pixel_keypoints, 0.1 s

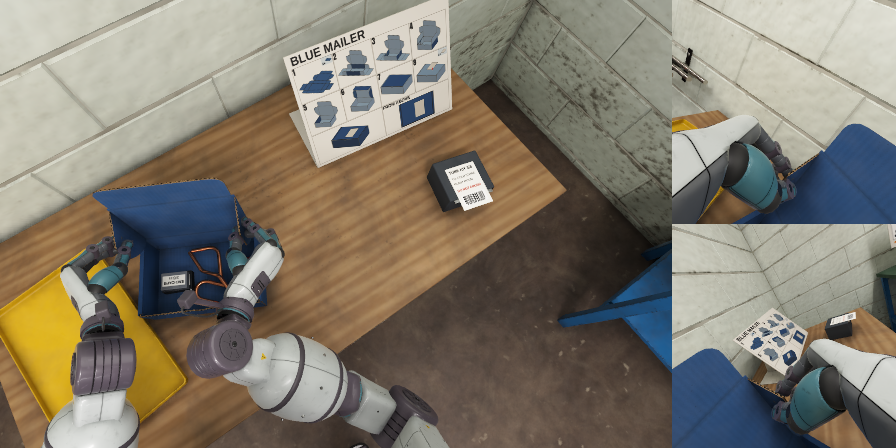R -188 15 824, -42 -55 72, 87 -47 16, 0, tips 25 48 153, 34 69 157, 6 65 153. L -436 46 814, 22 -63 75, 97 24 -8, 0, tips 25 -46 153, 32 -68 156, 6 -63 154. Base. Camera 978, 0 -33 -94

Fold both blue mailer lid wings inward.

R423565500400514499409507499t500525490i494474489m500497499 L247598502293534501284530502t500475490i497520492m500505498
